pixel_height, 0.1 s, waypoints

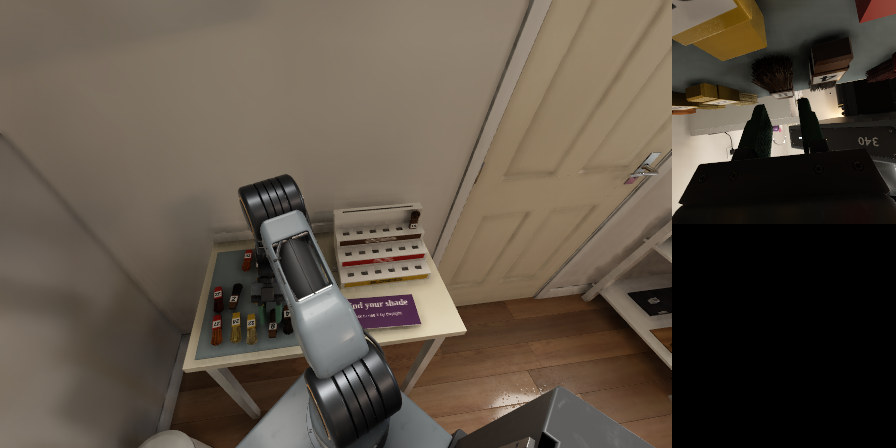R -185 735 372, 4 69 -72, 100 0 5, 32. Base. Head -48 44. Camera 783, 0 70 72, 100 0 0

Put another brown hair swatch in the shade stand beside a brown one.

R271318040500501500500 B501500499 E498501
